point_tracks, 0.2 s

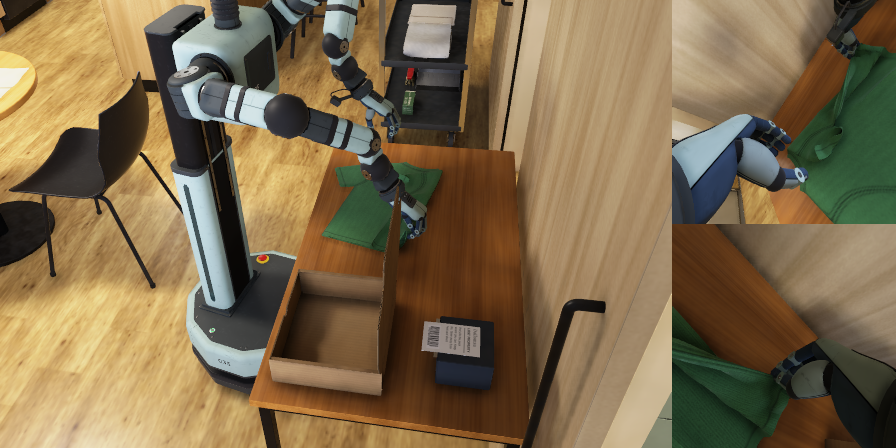R 190 15 1535, 2 76 65, 92 24 -32, 0, tips 13 43 100, 18 46 106, 4 46 105, -11 40 102. L 125 -248 1681, 11 77 62, -92 -17 36, 38, tips 13 -14 104, 18 -64 105, 3 -64 105, -10 -64 103. Base. Camera 1869, -4 -76 -65
0: (414.2, 190.7, 1.457)
1: (407.4, 228.1, 1.538)
2: (415.1, 230.0, 1.532)
3: (0.013, 0.043, 0.100)
4: (0.018, 0.046, 0.106)
5: (0.004, 0.046, 0.105)
6: (-0.011, 0.040, 0.102)
10: (378.3, 91.8, 1.606)
11: (371.1, 130.6, 1.691)
12: (391.1, 133.0, 1.671)
13: (0.013, -0.014, 0.104)
14: (0.018, -0.064, 0.105)
15: (0.003, -0.064, 0.105)
16: (-0.010, -0.064, 0.103)
base: (0.000, 0.000, 0.000)

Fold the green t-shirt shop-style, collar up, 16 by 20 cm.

0: (419.2, 192.4, 1.455)
1: (412.4, 229.7, 1.536)
2: (420.1, 231.7, 1.530)
3: (0.018, 0.066, 0.085)
4: (0.016, 0.024, 0.094)
5: (0.004, 0.034, 0.099)
10: (378.4, 91.9, 1.606)
11: (371.1, 130.7, 1.691)
12: (391.1, 133.1, 1.670)
13: (0.013, -0.014, 0.105)
15: (0.003, -0.065, 0.105)
